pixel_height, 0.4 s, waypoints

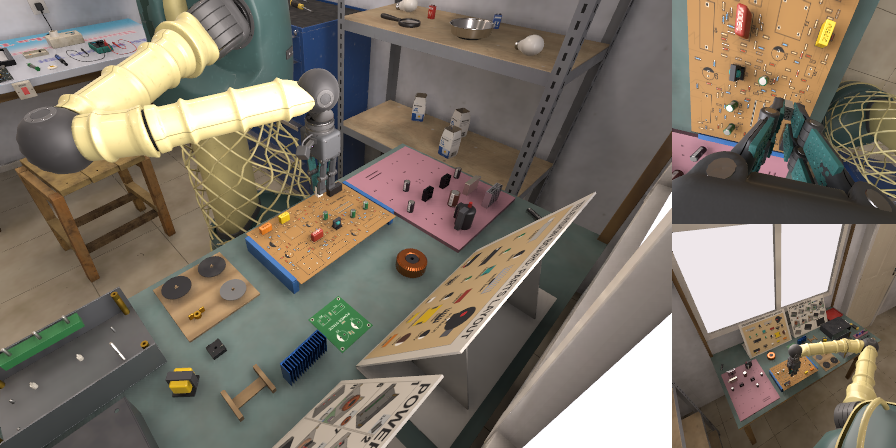R -35 528 725, 1 100 0, -69 0 73, 11. Base. Camera 629, 0 68 74, 100 0 0

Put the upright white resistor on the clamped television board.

R303189090499500501496 B500500500
